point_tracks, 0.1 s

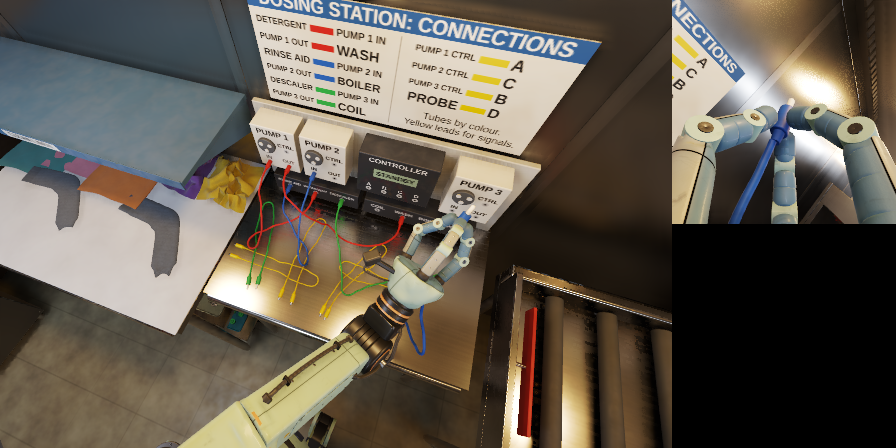R 191 4 496, 57 -80 -18, 56 54 -63, 11, tips 0 -15 146, 10 5 145, -12 8 145. Base. Camera 1909, -2 -48 -88
0: (410.0, 284.0, 0.518)
1: (448.9, 220.0, 0.506)
2: (464.8, 230.8, 0.486)
3: (0.000, -0.015, 0.146)
4: (0.010, 0.005, 0.145)
5: (-0.012, 0.008, 0.145)
base: (0.000, 0.000, 0.000)

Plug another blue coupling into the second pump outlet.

0: (397.9, 279.0, 0.551)
1: (434.8, 219.9, 0.543)
2: (444.2, 225.8, 0.530)
3: (-0.001, -0.009, 0.144)
4: (0.007, 0.003, 0.143)
5: (-0.005, 0.003, 0.142)
